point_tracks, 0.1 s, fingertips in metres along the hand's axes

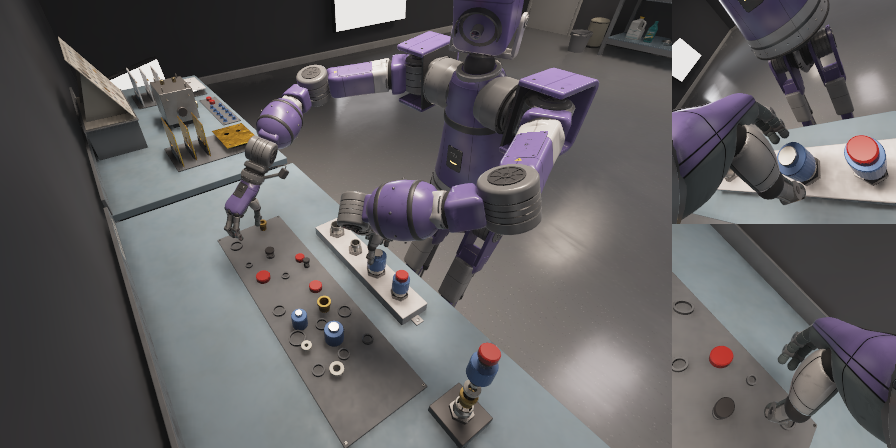R -249 13 1031, 2 76 65, -64 51 -58, 53, tips 15 13 124, 24 81 125, 6 81 125, -10 40 66. L 107 68 941, 2 76 64, -50 57 -66, 62, tips 15 -8 125, 23 -85 125, 6 -85 125, -10 -41 65. Base. Camera 789, -2 -76 -65
0: (238.9, 193.5, 0.953)
1: (256.8, 221.2, 1.052)
2: (236.9, 234.6, 1.010)
3 thumb: (0.015, 0.013, 0.124)
4 index: (0.024, 0.081, 0.125)
5 middle: (0.006, 0.081, 0.125)
6 ring: (-0.010, 0.040, 0.066)
10: (379.3, 213.1, 0.863)
11: (369.7, 259.4, 0.914)
12: (383.0, 240.0, 0.967)
13 thumb: (0.015, -0.008, 0.125)
14 index: (0.023, -0.085, 0.125)
15 middle: (0.006, -0.085, 0.125)
16 ring: (-0.010, -0.041, 0.065)
base: (0.000, 0.000, 0.000)

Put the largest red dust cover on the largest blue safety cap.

0: (241.6, 200.5, 0.949)
1: (259.2, 227.5, 1.049)
2: (239.5, 241.5, 1.006)
3 thumb: (0.015, 0.014, 0.124)
10: (378.9, 216.9, 0.846)
11: (374.3, 265.2, 0.893)
12: (378.1, 242.7, 0.954)
